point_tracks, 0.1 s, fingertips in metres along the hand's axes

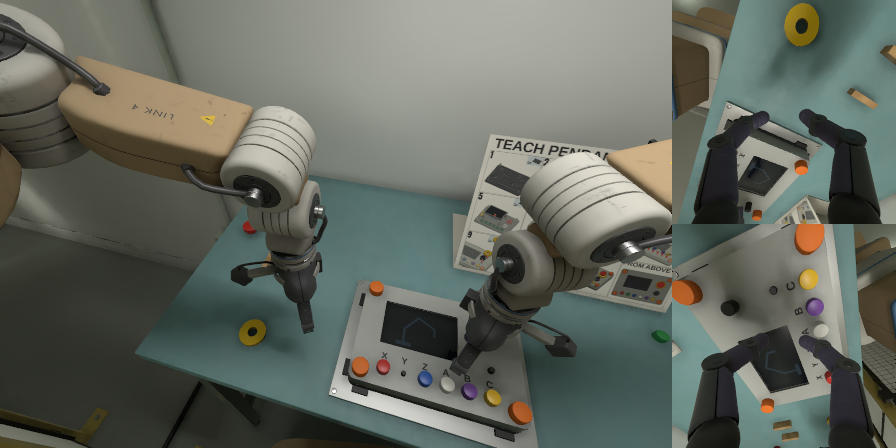R 206 199 463, 0 69 72, -62 57 -54, 35, tips 0 -26 146, 0 25 147. L -56 144 496, 0 70 72, -27 -69 67, 34, tips 0 26 146, 0 -25 147. Base. Camera 563, 0 -69 -72
0: (494.1, 312.5, 0.376)
1: (470.2, 334.2, 0.478)
2: (457.4, 361.7, 0.448)
3 thumb: (0.000, -0.026, 0.146)
4 index: (0.000, 0.025, 0.147)
10: (295.3, 265.7, 0.410)
11: (299.3, 293.5, 0.514)
12: (305.5, 321.7, 0.478)
13 thumb: (0.000, 0.026, 0.146)
14 index: (0.000, -0.025, 0.147)
base: (0.000, 0.000, 0.000)

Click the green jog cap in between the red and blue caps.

0: (534.3, 307.1, 0.381)
1: (502.8, 329.9, 0.482)
2: (491.8, 356.8, 0.453)
4 index: (0.000, 0.026, 0.146)
10: (295.3, 265.7, 0.410)
11: (299.2, 293.4, 0.515)
12: (305.4, 321.8, 0.478)
